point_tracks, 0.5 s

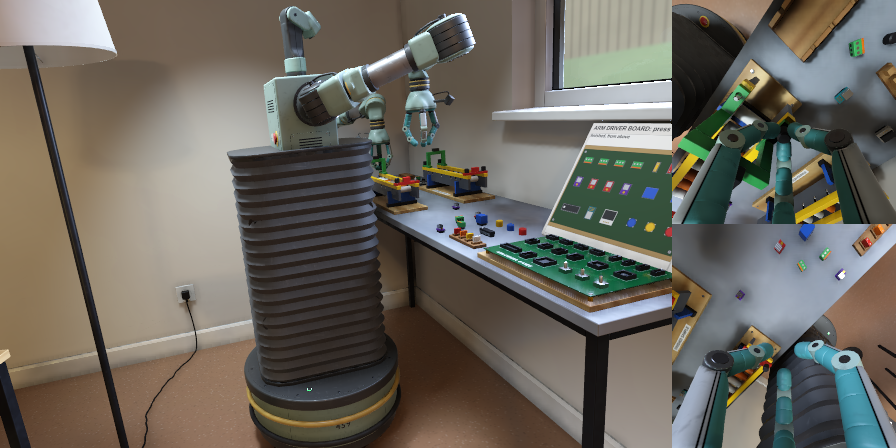R 263 -252 1414, 9 97 24, -89 19 -42, 29, tips 0 -22 146, 20 11 147, -20 11 146. L 181 -231 1862, 11 97 24, 4 -24 97, 10, tips 0 13 146, 11 -7 146, -12 -7 146. Base. Camera 1093, -10 -97 -24
0: (419.3, 99.9, 1.385)
1: (427.8, 139.5, 1.424)
2: (414.7, 141.4, 1.404)
3: (0.000, -0.022, 0.146)
4: (0.020, 0.011, 0.147)
5: (-0.020, 0.011, 0.146)
10: (377.3, 135.3, 1.834)
11: (379.8, 165.1, 1.877)
12: (380.2, 166.0, 1.847)
13: (0.000, 0.013, 0.146)
14: (0.011, -0.007, 0.146)
15: (-0.012, -0.007, 0.146)
base: (0.000, 0.000, 0.000)

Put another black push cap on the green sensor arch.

0: (419.3, 99.9, 1.385)
1: (427.9, 139.5, 1.424)
2: (414.7, 141.4, 1.404)
3: (0.000, -0.023, 0.146)
4: (0.020, 0.011, 0.146)
5: (-0.020, 0.012, 0.146)
10: (377.5, 135.7, 1.834)
11: (380.0, 165.6, 1.872)
12: (380.3, 166.2, 1.853)
13: (0.000, 0.006, 0.142)
14: (0.002, -0.002, 0.140)
15: (-0.001, -0.001, 0.140)
